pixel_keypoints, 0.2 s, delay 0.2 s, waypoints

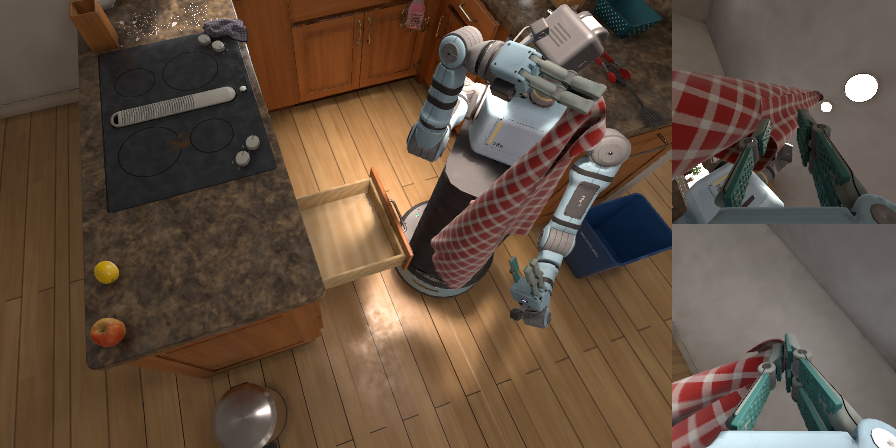R 385 -193 565, 68 57 -47, -51 -10 -85, 2. L 471 107 925, -46 -69 -57, 58 26 -78, 34. Camera 1970, 0 -44 -90

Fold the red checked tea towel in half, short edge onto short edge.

R677269500746315496747309503 L691602499694567499674556500
